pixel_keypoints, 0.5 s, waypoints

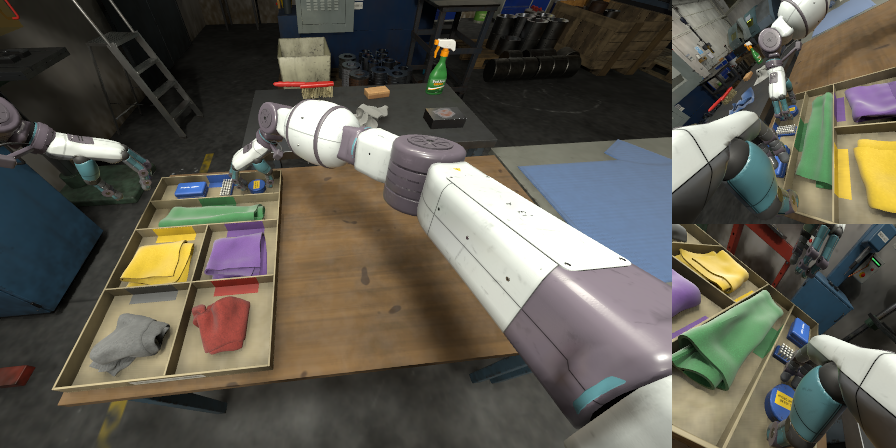R -270 -135 856, 0 57 82, -100 5 -3, 65, tips 21 15 153, 30 101 155, 5 101 154. L -544 -96 668, 0 63 77, -76 50 -41, 45, tips 21 -26 154, 30 -90 155, 6 -91 155. Base. Head -6 50. Camera 1408, 0 -64 -77

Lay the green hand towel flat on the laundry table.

R404374442430420449401421448t500498500i500501500m501501500 L262386500279454497310436502t500500500i500500500m500501500
